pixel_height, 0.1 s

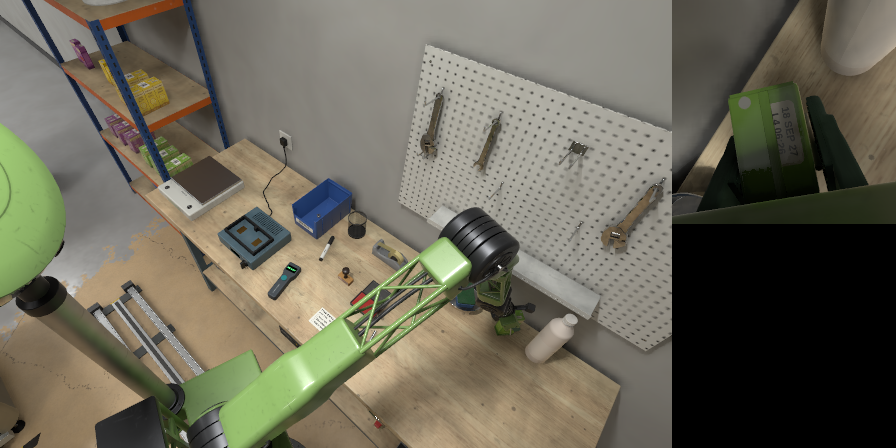R 624 1230 593, 57 82 3, 5 0 -100, 40. Base. Camera 1299, 0 76 65, 100 0 0

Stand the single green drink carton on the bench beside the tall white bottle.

R513322069500500500490 B500500500
